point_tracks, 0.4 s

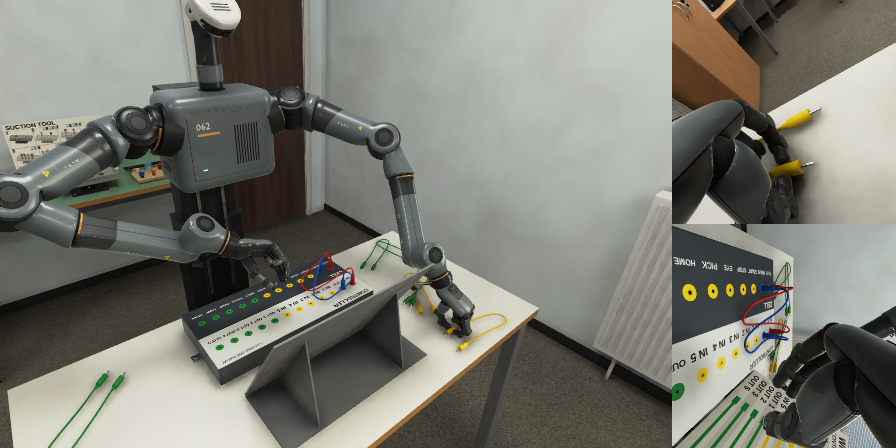R -146 139 1000, 62 78 -2, 51 -39 76, 24, tips 17 26 123, 25 67 125, 6 67 125, -13 40 66. L 316 292 1094, -2 88 47, -81 -29 52, 0, tips 17 -35 107, 25 -58 108, 6 -45 65, -13 -42 58. Base. Camera 763, 2 -89 -46
0: (246.4, 240.9, 1.002)
1: (270.5, 283.2, 0.983)
2: (281.7, 274.4, 1.016)
3: (0.017, 0.026, 0.123)
4: (0.025, 0.067, 0.125)
5: (0.006, 0.067, 0.125)
6: (-0.013, 0.040, 0.066)
10: (458.2, 295.1, 1.039)
11: (447.6, 328.9, 1.100)
12: (454.7, 332.1, 1.089)
13: (0.017, -0.035, 0.107)
14: (0.025, -0.058, 0.108)
15: (0.006, -0.045, 0.065)
16: (-0.013, -0.042, 0.058)
base: (0.000, 0.000, 0.000)

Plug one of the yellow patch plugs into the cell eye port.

0: (246.3, 240.9, 1.002)
1: (270.5, 283.1, 0.983)
2: (281.6, 274.4, 1.016)
4: (0.025, 0.068, 0.124)
6: (-0.013, 0.040, 0.067)
10: (460.1, 289.5, 1.032)
11: (449.4, 323.8, 1.094)
12: (456.6, 326.9, 1.083)
13: (0.018, -0.038, 0.106)
14: (0.025, -0.056, 0.107)
